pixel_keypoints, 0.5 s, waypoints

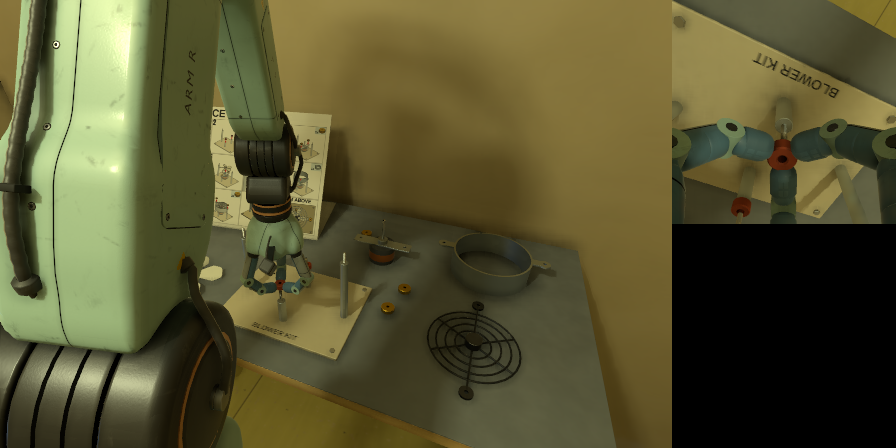R -97 111 662, 0 85 53, -88 -25 40, 14, tips 0 -16 132, 12 7 132, -13 7 132. Base. Camera 526, 0 -85 -53

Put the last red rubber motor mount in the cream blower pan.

R438510505448599509439593500t500503499i495497497m505498498 B500500500
